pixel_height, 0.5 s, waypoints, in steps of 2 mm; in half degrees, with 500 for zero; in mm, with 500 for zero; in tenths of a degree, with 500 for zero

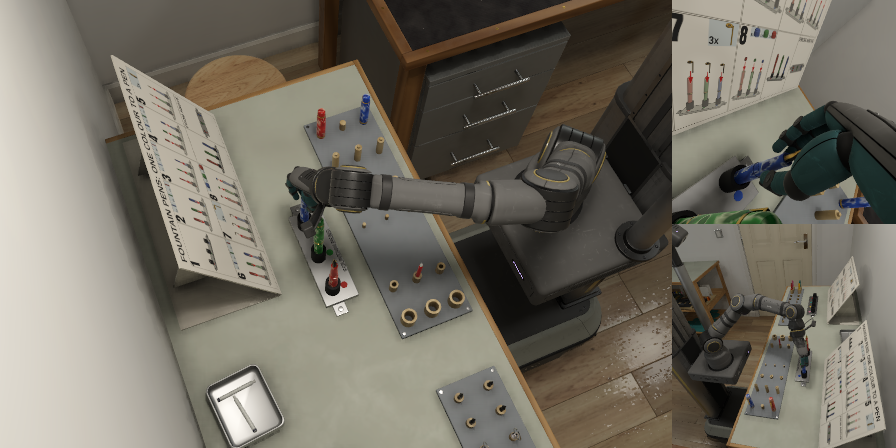R -20 1183 607, 1 100 0, -62 0 78, 21, tips 12 23 104, 17 57 105, 3 57 105. Base. Camera 2148, 3 90 43, 100 -3 0

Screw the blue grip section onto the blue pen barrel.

R304200482500381499501t500500500i500501500m500500500 B500500500
